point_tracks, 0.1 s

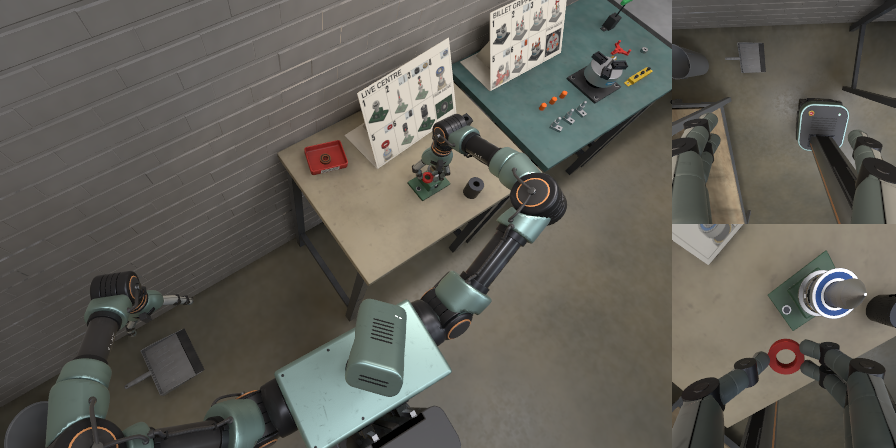R 296 -156 1281, -4 41 91, 100 0 5, 30, tips 0 -23 145, 12 23 146, -12 24 146. L -442 228 998, -4 42 91, 88 -42 23, 126, tips 0 75 145, 12 -74 147, -12 -74 147. Base. Camera 1248, 4 -41 -91
0: (437.2, 153.4, 1.172)
1: (419.2, 174.7, 1.280)
2: (434.5, 174.7, 1.282)
3: (0.000, -0.023, 0.145)
4: (0.012, 0.023, 0.146)
5: (-0.012, 0.024, 0.146)
10: (139.1, 302.6, 0.889)
11: (186.9, 300.3, 1.014)
12: (129.9, 327.7, 0.981)
13: (0.000, 0.075, 0.145)
14: (0.012, -0.074, 0.147)
15: (-0.012, -0.074, 0.147)
base: (0.000, 0.000, 0.000)

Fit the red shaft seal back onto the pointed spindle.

0: (445.8, 139.1, 1.144)
1: (429.3, 162.2, 1.252)
2: (440.3, 161.9, 1.254)
3: (0.000, -0.015, 0.143)
4: (0.012, 0.018, 0.145)
5: (-0.012, 0.019, 0.145)
10: (139.1, 302.8, 0.888)
11: (186.8, 300.4, 1.014)
12: (129.8, 327.9, 0.981)
base: (0.000, 0.000, -0.001)
